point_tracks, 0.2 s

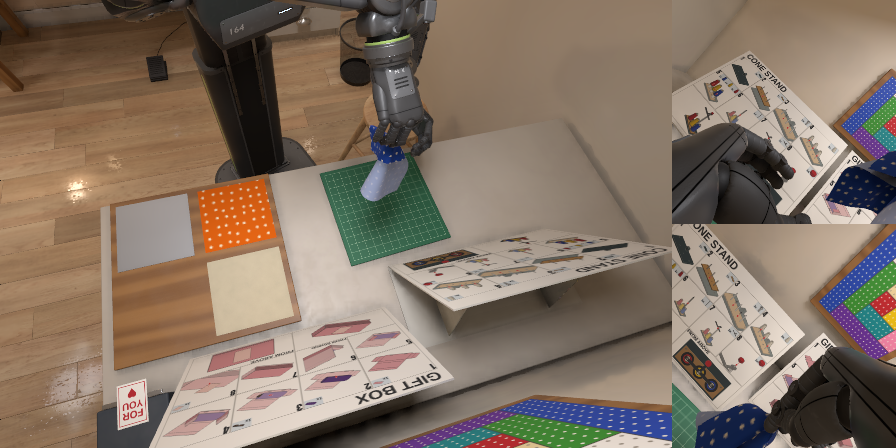R 93 -140 551, -6 40 91, 39 85 -35, 0, tips 12 43 101, 17 32 101, 2 41 105, -10 38 102, -23 40 92. L 146 -171 729, -48 80 -35, -88 -45 17, 31, tips 13 -18 104, 18 -61 105, 3 -61 105, -10 -62 102, -23 -64 92. Base. Camera 1633, 6 -40 -91
0: (415.0, 74.1, 0.441)
1: (391.4, 129.4, 0.554)
2: (397.1, 139.1, 0.547)
3: (0.012, 0.043, 0.101)
4: (0.017, 0.032, 0.101)
5: (0.002, 0.041, 0.105)
6: (-0.010, 0.038, 0.102)
7: (-0.023, 0.040, 0.092)
10: (427.5, 101.8, 0.771)
11: (394.0, 136.0, 0.733)
12: (416.3, 146.1, 0.724)
13: (0.013, -0.018, 0.104)
14: (0.018, -0.061, 0.105)
15: (0.003, -0.061, 0.105)
16: (-0.010, -0.062, 0.102)
17: (-0.023, -0.064, 0.092)
base: (0.000, 0.000, 0.000)

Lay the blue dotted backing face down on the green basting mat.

0: (415.2, 74.3, 0.441)
1: (391.5, 129.4, 0.554)
2: (397.3, 139.3, 0.547)
3: (0.020, 0.076, 0.074)
4: (0.014, 0.015, 0.089)
5: (0.004, 0.027, 0.097)
7: (-0.023, 0.041, 0.092)
10: (423.0, 103.6, 0.773)
11: (391.5, 137.5, 0.730)
12: (413.9, 147.6, 0.723)
13: (0.013, -0.017, 0.104)
14: (0.018, -0.061, 0.106)
15: (0.003, -0.062, 0.105)
17: (-0.023, -0.063, 0.092)
